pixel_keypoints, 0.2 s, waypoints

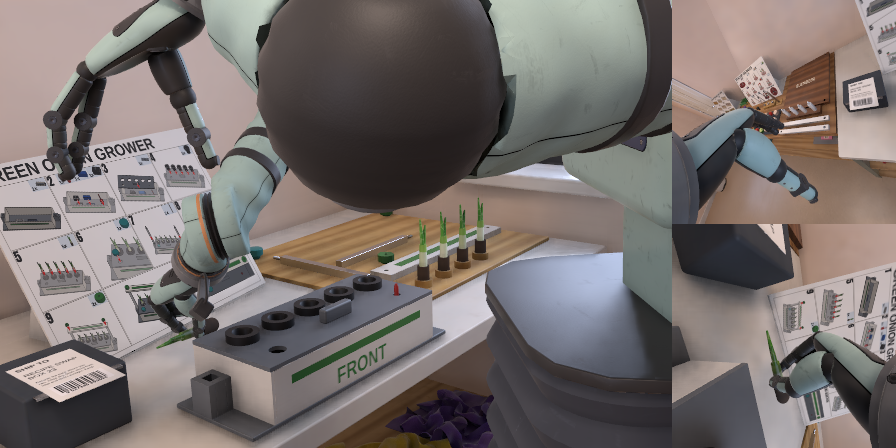R -183 135 985, 22 74 63, -92 -6 39, 0, tips 13 31 104, 13 50 105, 5 37 54. L -143 -47 565, 5 97 25, 100 -5 2, 81, tips 13 10 103, 18 -89 104, 3 -90 105. Base. Camera 421, -5 -97 -25

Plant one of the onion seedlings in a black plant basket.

R327506506359624495349622493t501510497i502490497m500500499 L286147501373396501236406501
